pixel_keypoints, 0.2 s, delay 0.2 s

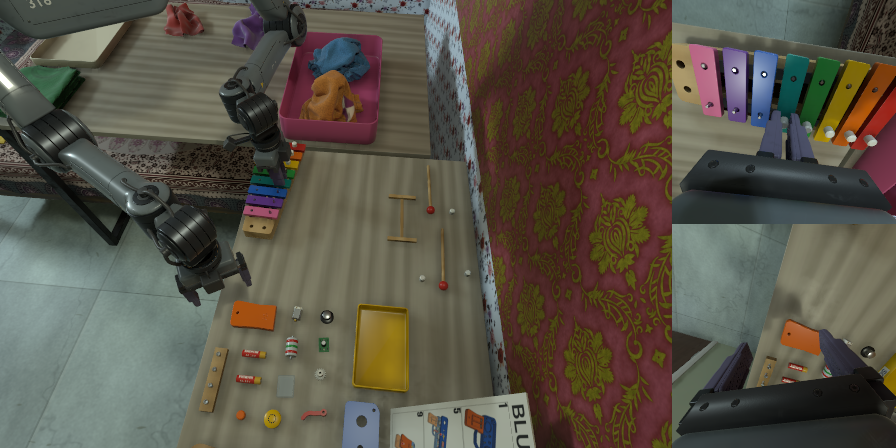R -230 128 769, 0 55 84, 91 -34 22, 94. L -144 -118 984, 11 56 82, 15 -83 54, 12. Base. Camera 1618, 0 -55 -84

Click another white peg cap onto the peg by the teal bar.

R368552500 L432379501446420503442439498 B500500500
